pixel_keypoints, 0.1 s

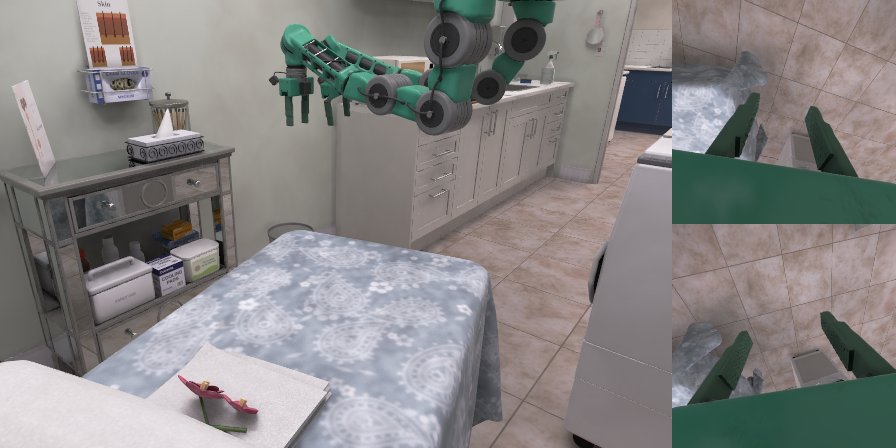R 11 -391 1747, 12 85 51, 60 -48 65, 92. L -122 -321 1506, -1 93 37, 61 -29 74, 60. Base. Camera 528, 1 -93 -37

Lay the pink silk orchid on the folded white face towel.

R498292500 L460290501 B487544503
